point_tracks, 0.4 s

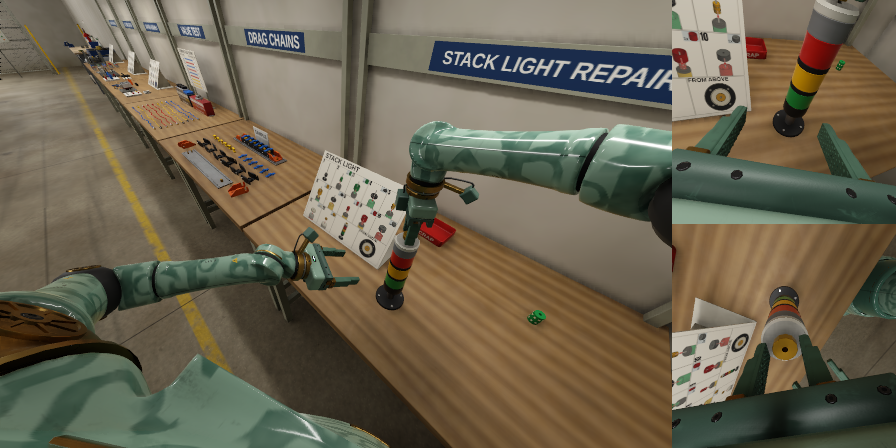R 173 22 529, 1 74 68, -15 67 -73, 36. L 29 112 594, 85 11 52, 34 64 -69, 84. Base. Camera 669, 0 -73 -68
0: (420.8, 190.1, 0.448)
1: (407.0, 224.5, 0.550)
2: (409.1, 241.1, 0.509)
10: (304.2, 264.6, 0.531)
11: (353.7, 281.2, 0.558)
12: (339.0, 251.0, 0.630)
base: (0.000, 0.000, 0.000)

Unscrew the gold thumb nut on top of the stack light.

0: (421.2, 190.0, 0.448)
1: (407.8, 229.5, 0.536)
2: (408.9, 235.8, 0.521)
10: (304.3, 264.6, 0.531)
11: (353.7, 281.2, 0.558)
12: (339.0, 251.0, 0.629)
